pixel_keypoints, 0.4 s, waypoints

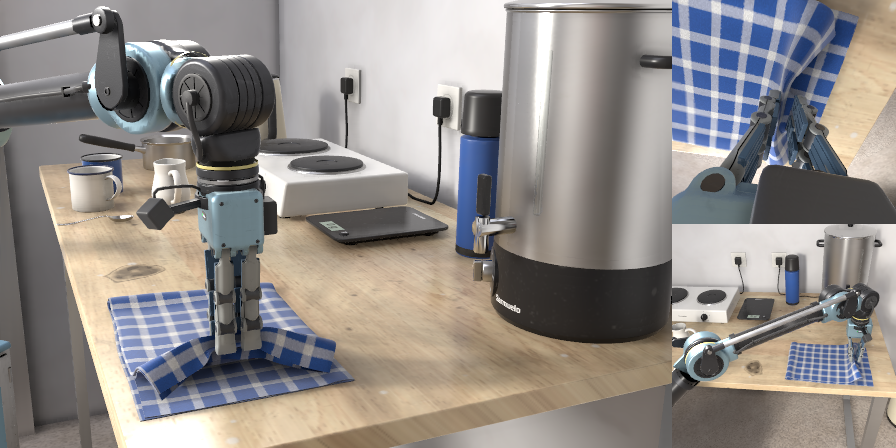R -110 114 862, 1 97 26, 36 24 -90, 16. Camera 1273, 0 -96 -26

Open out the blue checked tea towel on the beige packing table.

R369307574371458568377466579
